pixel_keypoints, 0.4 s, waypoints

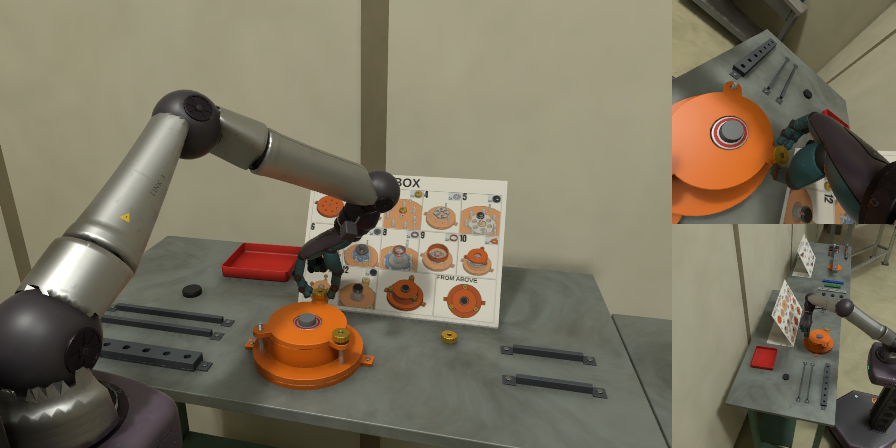R -32 131 1032, 2 93 37, -96 -8 28, 31, tips 15 24 124, 24 70 125, 6 70 125, -10 41 64, -22 40 57. Base. Camera 586, -1 -93 -36

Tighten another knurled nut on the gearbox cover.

R481515500492595517473604482t500505500i500496500m500495500r500500501l500499502 B500500500
